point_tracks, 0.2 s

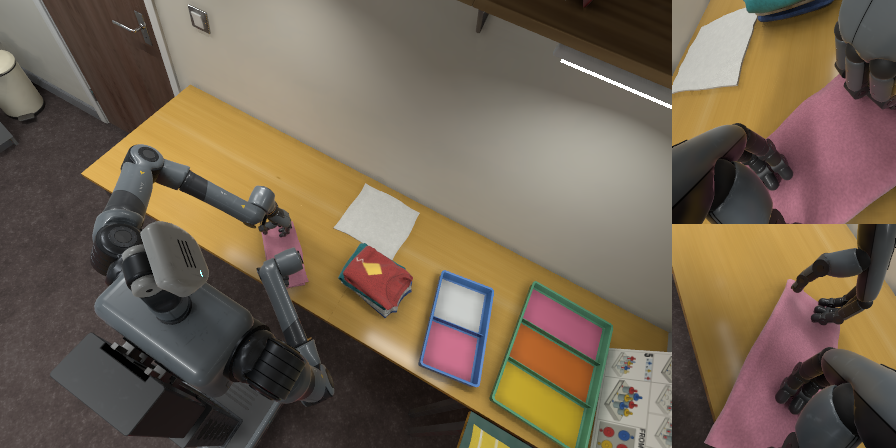R -174 185 1337, -6 74 67, -8 -67 74, 44, tips 17 16 124, 26 77 125, 6 77 124, -15 78 121. L -232 30 1417, -45 48 76, -87 -4 -49, 43, tips 17 -17 123, 26 -77 125, 6 -77 124, -15 -77 121. Base. Camera 2115, 11 -50 -86
0: (284.5, 252.2, 1.257)
1: (285.4, 282.9, 1.314)
2: (285.7, 268.8, 1.361)
3: (0.017, 0.016, 0.124)
4: (0.026, 0.077, 0.125)
5: (0.006, 0.077, 0.124)
6: (-0.015, 0.078, 0.121)
10: (283.9, 215.2, 1.327)
11: (264.7, 230.9, 1.402)
12: (280.8, 231.3, 1.433)
13: (0.017, -0.017, 0.123)
14: (0.026, -0.077, 0.125)
15: (0.006, -0.077, 0.124)
16: (-0.015, -0.077, 0.121)
base: (0.000, 0.000, 0.000)

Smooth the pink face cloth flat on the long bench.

0: (280.7, 252.4, 1.256)
1: (279.3, 283.2, 1.312)
2: (282.0, 269.1, 1.360)
4: (0.026, 0.078, 0.125)
5: (0.006, 0.078, 0.124)
10: (286.0, 215.9, 1.326)
11: (266.5, 229.6, 1.405)
12: (282.9, 231.7, 1.433)
base: (0.000, 0.000, 0.001)
